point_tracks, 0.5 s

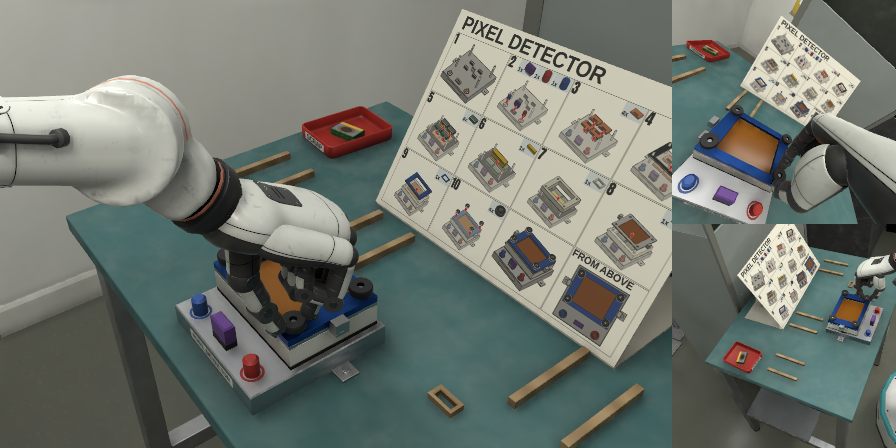R -46 91 749, 2 80 60, 87 -30 38, 8, tips 19 46 176, 22 86 178, 9 64 89, -14 61 80, -31 60 72. Base. Camera 611, -2 -81 -59
0: (284.9, 217.9, 0.677)
1: (279.6, 314.6, 0.743)
2: (303.3, 305.4, 0.754)
3: (0.019, 0.046, 0.176)
4: (0.022, 0.086, 0.178)
5: (0.009, 0.064, 0.089)
6: (-0.014, 0.061, 0.080)
7: (-0.031, 0.060, 0.072)
base: (0.000, 0.000, 0.000)

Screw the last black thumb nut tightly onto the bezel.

0: (283.6, 221.0, 0.677)
1: (281.2, 314.2, 0.747)
2: (300.1, 311.4, 0.750)
3: (0.026, 0.069, 0.168)
4: (0.026, 0.060, 0.168)
5: (0.009, 0.063, 0.089)
6: (-0.015, 0.061, 0.080)
7: (-0.030, 0.060, 0.072)
